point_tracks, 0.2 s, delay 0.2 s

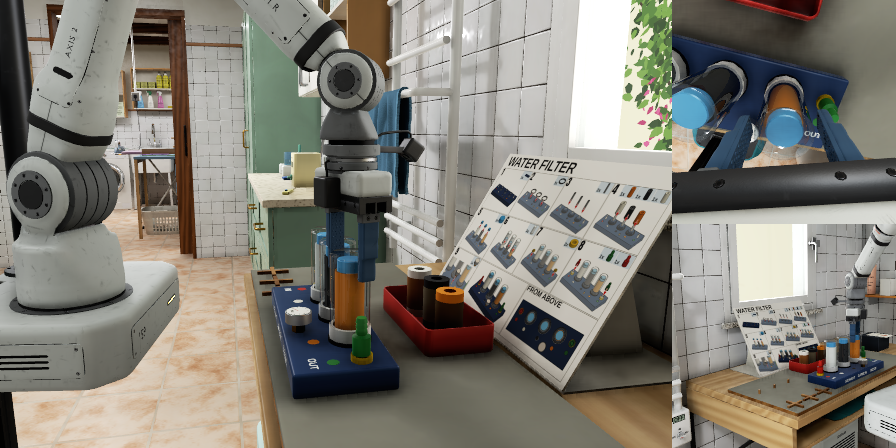R 19 52 655, 0 98 18, 50 15 -85, 63. Base. Camera 309, 0 -98 -18
0: (350.2, 169.0, 0.633)
1: (333.5, 256.9, 0.690)
2: (367.7, 271.5, 0.619)
base: (0.000, 0.000, 0.000)

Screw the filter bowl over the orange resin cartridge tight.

0: (335.7, 107.6, 0.626)
1: (303.8, 200.8, 0.691)
2: (372.4, 211.0, 0.603)
